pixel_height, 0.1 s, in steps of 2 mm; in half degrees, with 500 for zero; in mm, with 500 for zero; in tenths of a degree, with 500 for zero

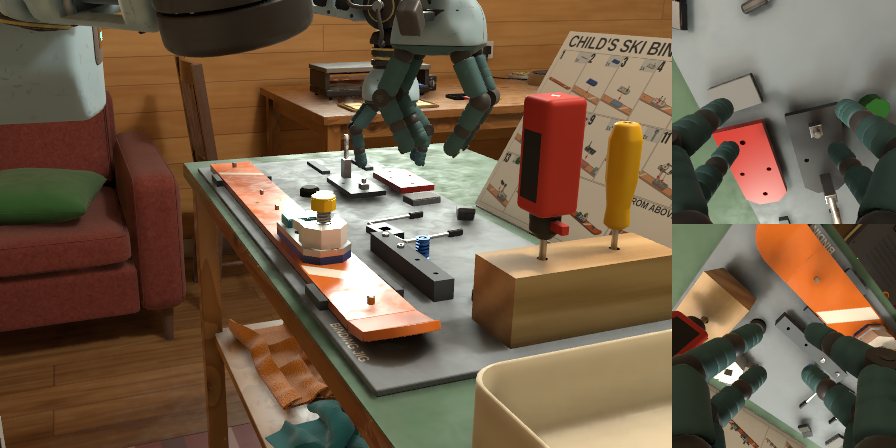R 95 131 692, 0 100 0, -91 0 42, 29, tips 18 -22 131, 19 22 131, -19 22 131, -19 -22 131. L 82 238 1102, 0 100 -1, -100 0 -9, 72, tips 19 44 131, 19 -44 131, -19 -44 131, -19 44 131. Base. Camera 1140, 0 30 95, 100 0 0

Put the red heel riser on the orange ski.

R434136505500500500499t500500500i500501500m500500500r500500500 L399149448501477500501t500500500i500500500m500500500r500500500 B500500500
